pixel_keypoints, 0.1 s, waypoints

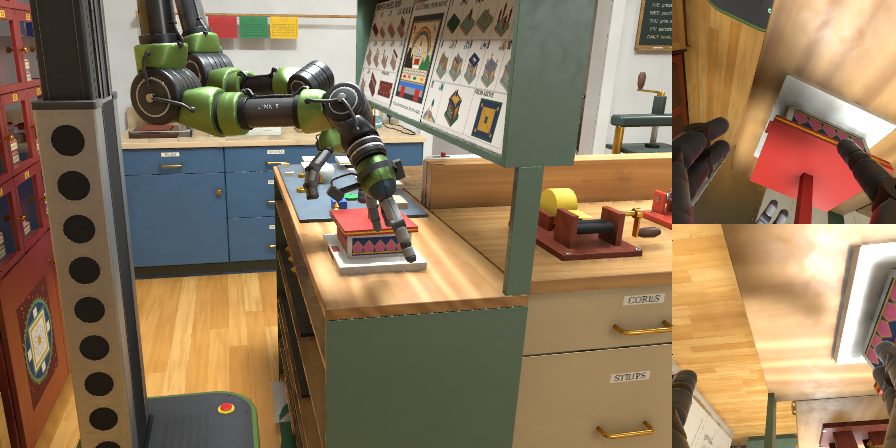R 102 28 997, 31 89 33, -17 -29 94, 126, tips 0 -87 138, 12 85 139, -12 86 139. L 3 -63 1226, -3 100 -5, 88 5 48, 100, tips 0 59 146, 12 -58 146, -12 -58 147. Base. Camera 1277, 1 -95 -30

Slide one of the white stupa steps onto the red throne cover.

R526419487t500499499i500502499m500501499 L502362505526449506474442504t500500500i500500500m500500500 B500500500
